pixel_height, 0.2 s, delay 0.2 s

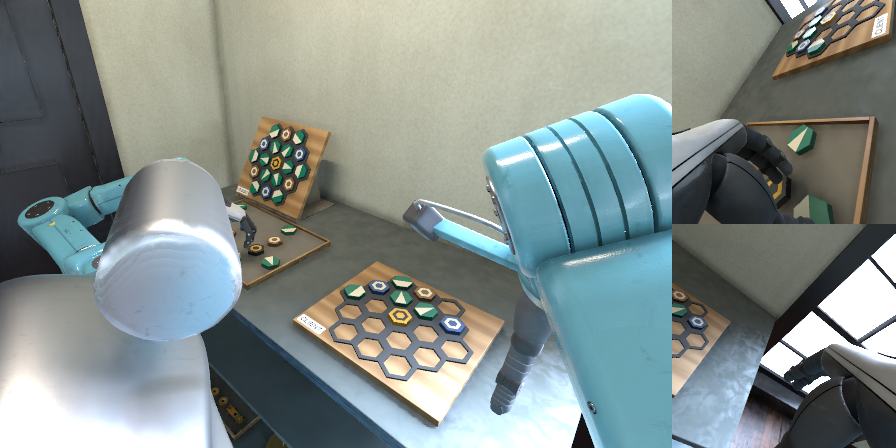R 190 253 222, 0 100 0, 83 0 56, 96, tips 15 -12 123, 21 106 124, 4 106 125. L -256 487 810, 1 100 0, -98 1 -18, 48, tips 15 -15 124, 21 -78 125, 4 -79 126. Base. Camera 550, 1 46 89, 100 -3 0

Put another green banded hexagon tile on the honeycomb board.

R541366296 L230247046500496500501t500500500i500500500m500500500 B500500500
